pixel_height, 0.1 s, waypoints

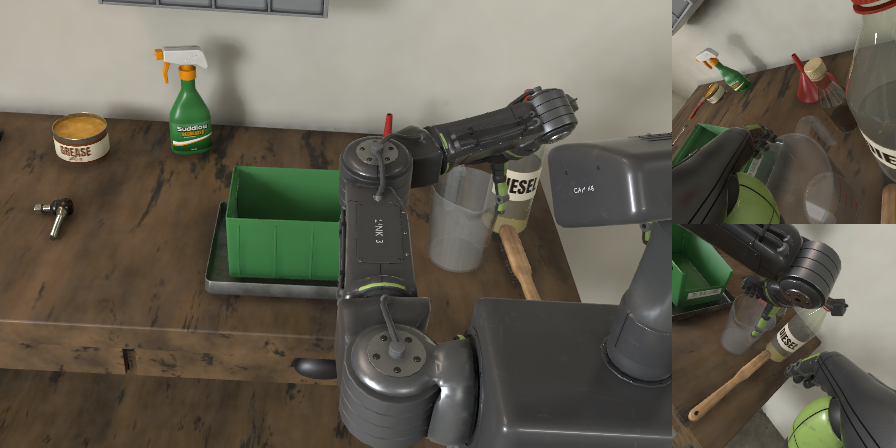R 441 632 888, 0 100 0, -33 0 94, 96, tips 15 -12 123, 21 106 124, 4 106 125, -13 107 122, -28 104 102. L 269 737 1068, 0 100 0, 74 0 -67, 96, tips 15 9 123, 21 -119 115, 3 -118 118, -13 -114 118, -28 -111 97. Camera 876, 4 61 79, 100 -6 0

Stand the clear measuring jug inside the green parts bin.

R622211243500501500500t500500500 L471188145500499500500t500468503i499518507m501512503r500507502l500501500
